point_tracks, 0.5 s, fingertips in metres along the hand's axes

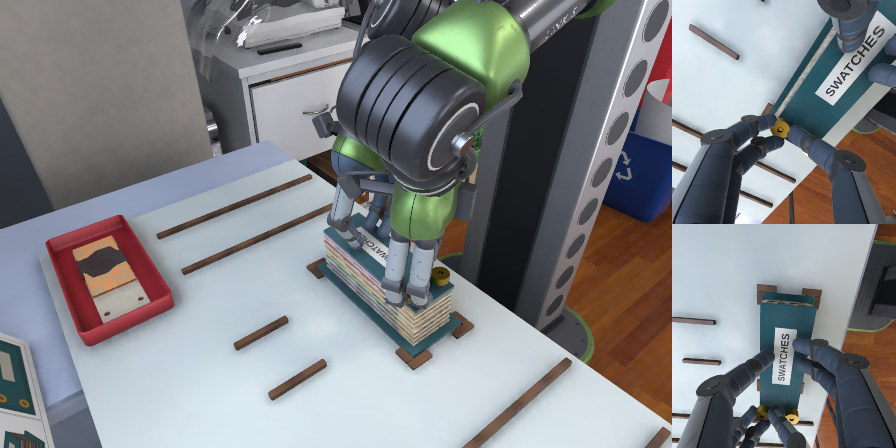R 38 7 566, 3 80 60, 69 -45 57, 20, tips 0 -19 146, 12 18 147, -12 18 146. L 85 66 493, 2 81 59, 45 -53 72, 6, tips 0 12 144, 12 -16 147, -12 -6 144. Base. Camera 446, -3 -80 -60
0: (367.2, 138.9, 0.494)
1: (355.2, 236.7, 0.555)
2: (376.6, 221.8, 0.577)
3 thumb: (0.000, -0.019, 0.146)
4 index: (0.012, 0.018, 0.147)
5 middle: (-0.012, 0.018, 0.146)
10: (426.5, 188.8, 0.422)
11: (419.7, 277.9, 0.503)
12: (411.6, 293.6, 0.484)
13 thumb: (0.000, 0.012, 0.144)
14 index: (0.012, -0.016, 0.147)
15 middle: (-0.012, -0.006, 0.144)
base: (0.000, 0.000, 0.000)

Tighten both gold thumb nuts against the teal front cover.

0: (367.0, 138.9, 0.494)
1: (355.0, 236.8, 0.555)
2: (376.5, 221.7, 0.577)
10: (426.1, 189.0, 0.422)
11: (420.8, 275.2, 0.506)
12: (409.5, 297.0, 0.480)
13 thumb: (0.000, 0.018, 0.144)
14 index: (0.012, -0.022, 0.146)
15 middle: (-0.012, -0.012, 0.144)
